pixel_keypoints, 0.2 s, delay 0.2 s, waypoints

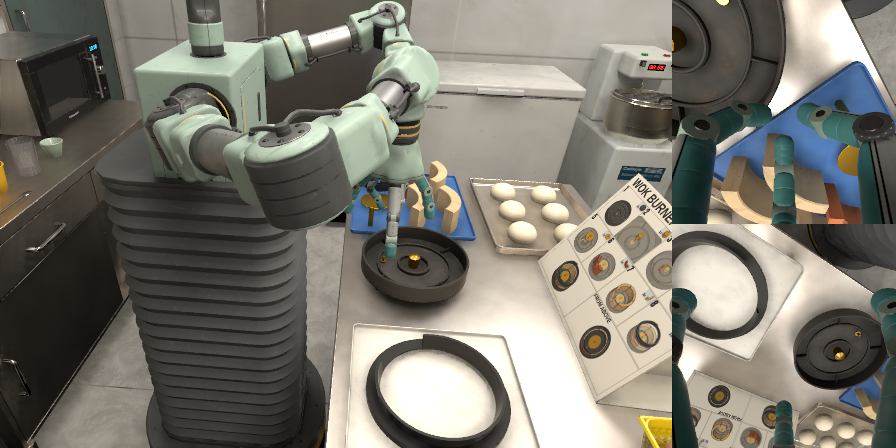R 90 -5 783, -4 85 53, 8 -53 85, 142, tips 0 -82 147, 71 41 147, -71 41 147. L 136 -46 1162, -3 85 53, -98 -14 17, 25, tips 0 21 145, 17 -10 145, -18 -10 145. Base. Camera 688, 3 -85 -53

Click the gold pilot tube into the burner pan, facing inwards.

R559397500553535499551460500 L539388568532451559540450568t500496499i493505497m507504497 B500501500
